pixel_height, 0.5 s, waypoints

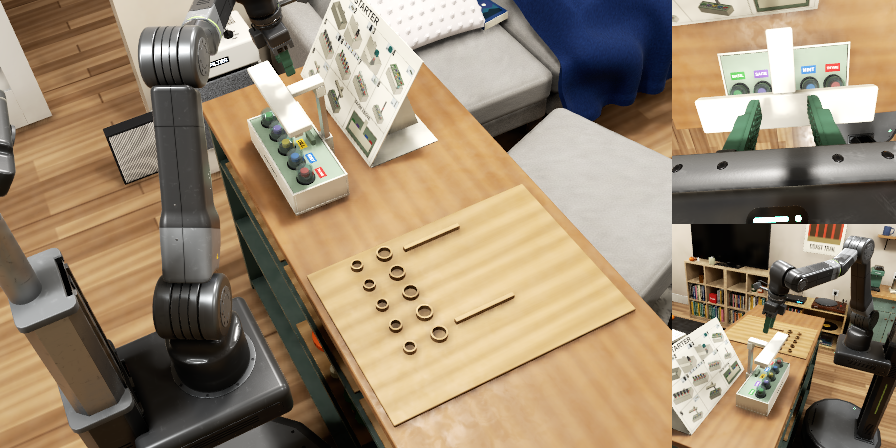R -206 1111 1455, 16 98 7, 42 0 -91, 46. Base. Camera 1432, -6 75 66, 100 8 0

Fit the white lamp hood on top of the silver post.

done
